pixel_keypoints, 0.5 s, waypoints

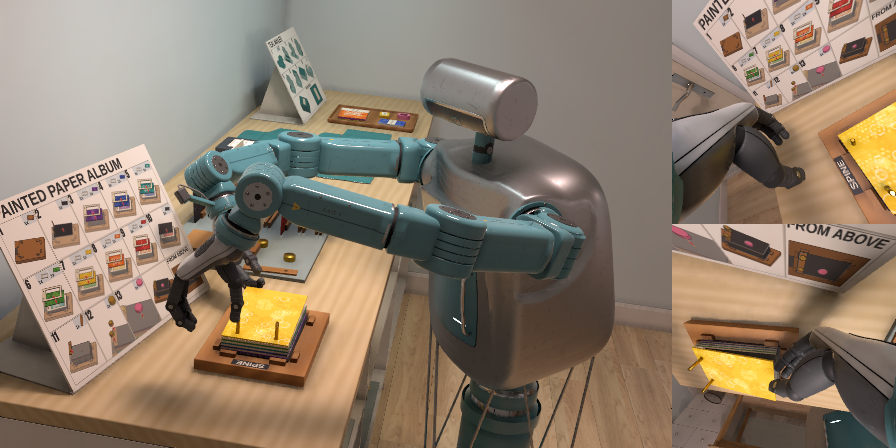R -145 91 1512, 61 49 -62, -13 84 53, 14, tips 15 32 125, 21 62 126, 5 61 126. L -185 139 1271, 12 93 36, 99 -12 -3, 50, tips 15 -14 124, 21 -79 125, 4 -79 125. Base. Camera 717, 9 -93 -35

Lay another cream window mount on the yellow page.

R395452539429500548424518545t500500500i500500500m499501500 L362527500397634500354640500t500500500i500500500m500500500
